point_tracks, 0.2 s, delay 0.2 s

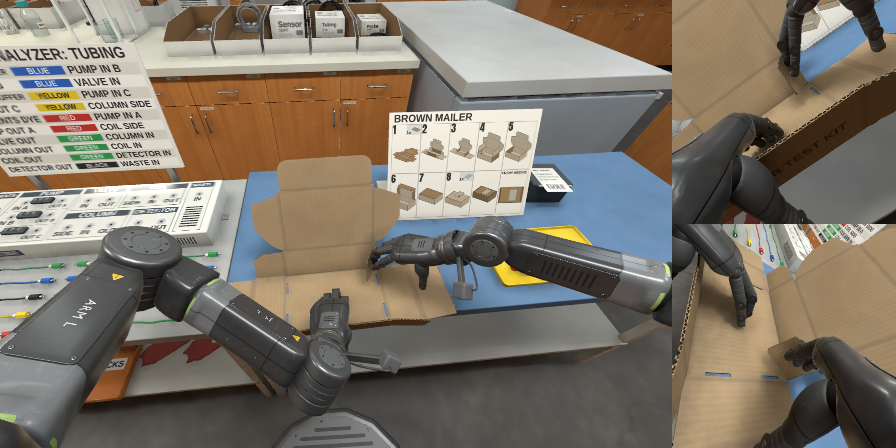R 145 119 636, -9 61 79, -91 -38 19, 96, tips 15 -12 123, 21 106 124, 4 107 125, -13 107 122, -28 104 102. L 17 224 600, 13 52 85, 1 85 -52, 96, tips 15 13 123, 21 -106 124, 4 -106 125, -12 -107 122, -28 -103 103. Base. Head -3 46. Camera 1400, 0 -68 -74
0: (413.8, 246.0, 0.542)
1: (421.4, 284.4, 0.625)
2: (374.1, 263.9, 0.647)
3: (0.015, -0.012, 0.123)
4: (0.021, 0.106, 0.124)
5: (0.004, 0.107, 0.125)
6: (-0.013, 0.107, 0.122)
7: (-0.028, 0.104, 0.102)
10: (335.3, 311.6, 0.498)
11: (343.2, 353.9, 0.569)
12: (341.9, 298.5, 0.630)
13: (0.015, 0.013, 0.123)
14: (0.021, -0.106, 0.124)
15: (0.004, -0.106, 0.125)
16: (-0.012, -0.107, 0.122)
17: (-0.028, -0.103, 0.103)
base: (0.000, 0.000, 0.000)
head: (-0.050, 0.801)

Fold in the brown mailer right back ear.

0: (403.9, 250.0, 0.536)
1: (412.8, 290.5, 0.615)
2: (369.0, 262.8, 0.650)
3: (0.015, -0.012, 0.124)
5: (0.004, 0.108, 0.124)
10: (335.0, 312.0, 0.507)
11: (342.9, 354.8, 0.574)
12: (341.9, 303.6, 0.636)
15: (0.004, -0.095, 0.128)
16: (-0.012, -0.106, 0.122)
17: (-0.028, -0.103, 0.102)
head: (-0.052, 0.800)
